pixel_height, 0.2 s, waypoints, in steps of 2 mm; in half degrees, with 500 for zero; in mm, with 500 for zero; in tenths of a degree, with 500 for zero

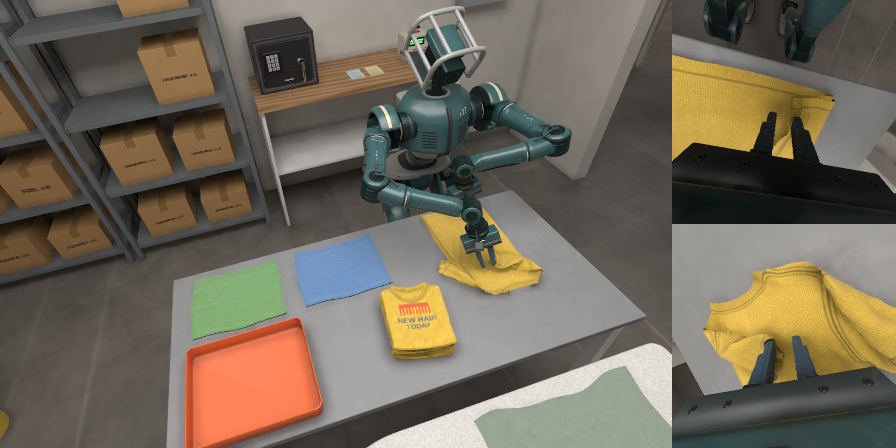R 407 979 832, 33 92 -21, -94 33 -7, 24. L 405 982 1108, 20 98 6, 94 -21 29, 22. Base. Camera 1818, -6 68 73, 100 9 0

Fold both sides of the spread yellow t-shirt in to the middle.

R484259424500500501500 L465206422500500500500 B500500500
